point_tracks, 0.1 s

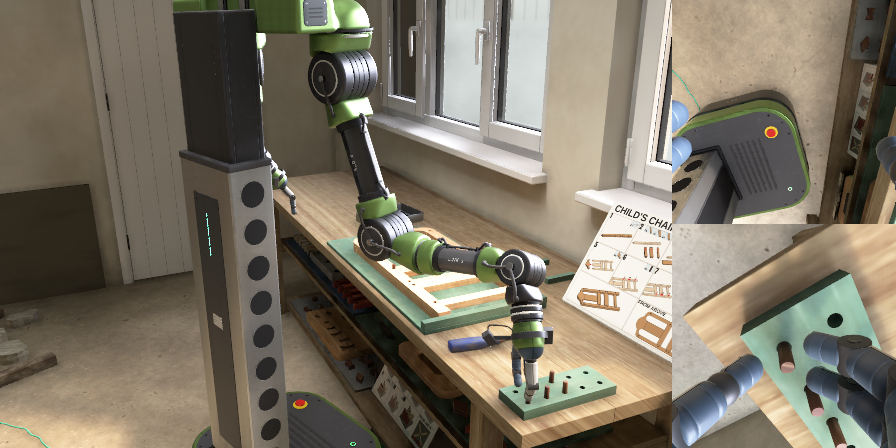R 377 322 1263, 9 92 39, 6 -40 92, 24, tips 0 -21 146, 12 20 147, -12 20 147. L -207 -39 2182, 3 95 32, 95 -13 29, 111, tips 0 65 146, 12 -63 147, -12 -63 147. Base. Camera 774, -3 -95 -32
0: (526.8, 334.0, 1.216)
1: (527.7, 392.4, 1.243)
2: (522.9, 378.3, 1.284)
3: (0.000, -0.021, 0.146)
4: (0.012, 0.020, 0.147)
5: (-0.012, 0.020, 0.147)
10: (272.5, 177.8, 2.144)
11: (293.1, 209.5, 2.201)
12: (255.7, 214.0, 2.164)
13: (0.000, 0.065, 0.146)
14: (0.012, -0.063, 0.147)
15: (-0.012, -0.063, 0.147)
base: (0.000, 0.000, 0.000)

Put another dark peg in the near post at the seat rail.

0: (526.6, 338.5, 1.220)
1: (527.4, 396.6, 1.247)
2: (522.6, 382.4, 1.287)
3: (0.000, -0.022, 0.146)
10: (272.5, 177.8, 2.144)
11: (293.1, 209.5, 2.202)
12: (255.7, 214.0, 2.164)
